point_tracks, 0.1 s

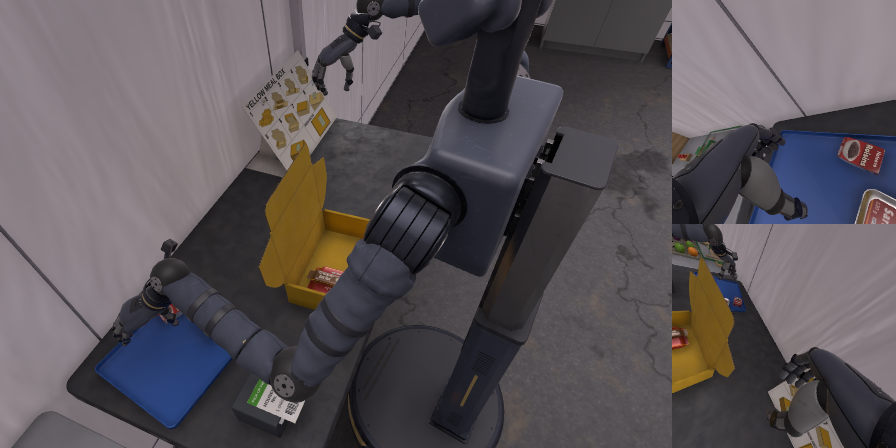R -1 -371 1170, 6 71 70, -98 19 -11, 45, tips 15 17 124, 21 77 125, 4 77 125, -12 77 121, -28 79 109. L -424 233 985, 2 65 76, 99 -14 9, 86, tips 15 4 125, 21 -97 126, 4 -97 126, -13 -97 121, -27 -95 107. Base. Camera 1759, -3 -68 -73
0: (331.9, 43.0, 1.085)
1: (346.1, 85.3, 1.173)
2: (323.0, 88.9, 1.166)
3: (0.015, 0.017, 0.124)
4: (0.021, 0.077, 0.125)
5: (0.004, 0.077, 0.125)
6: (-0.012, 0.077, 0.121)
7: (-0.028, 0.079, 0.109)
10: (130.3, 297.3, 0.894)
11: (173.9, 320.6, 0.990)
12: (126.8, 328.0, 0.981)
13: (0.015, 0.004, 0.125)
14: (0.021, -0.097, 0.126)
15: (0.004, -0.097, 0.126)
16: (-0.013, -0.097, 0.121)
17: (-0.027, -0.095, 0.107)
base: (0.000, 0.000, 0.000)

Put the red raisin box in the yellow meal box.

0: (332.0, 43.0, 1.086)
1: (346.1, 85.3, 1.174)
2: (323.0, 88.9, 1.166)
3: (0.016, 0.018, 0.124)
5: (0.004, 0.076, 0.125)
10: (129.6, 288.9, 0.919)
11: (171.7, 309.1, 1.021)
12: (125.5, 322.2, 1.000)
13: (0.015, 0.003, 0.125)
15: (0.004, -0.097, 0.125)
16: (-0.013, -0.098, 0.121)
17: (-0.028, -0.097, 0.105)
